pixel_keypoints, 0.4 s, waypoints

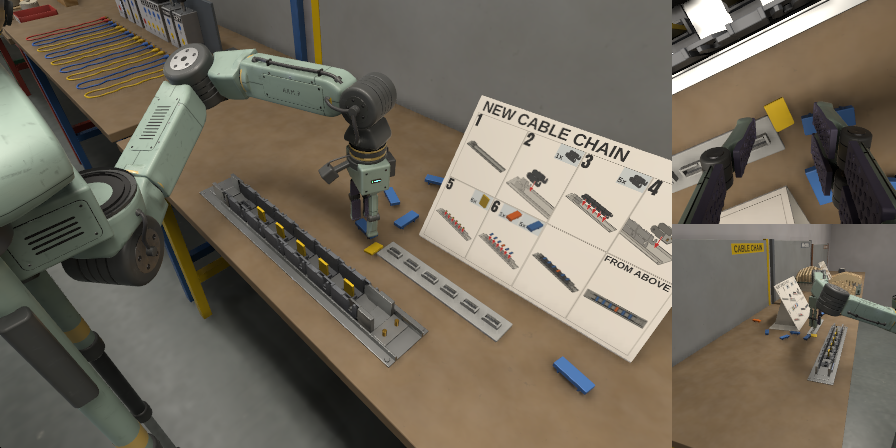R 59 -10 832, 4 74 68, -29 -64 71, 44. Base. Camera 643, -4 -74 -67

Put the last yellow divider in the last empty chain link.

R535433512545520516522496505 B500500500
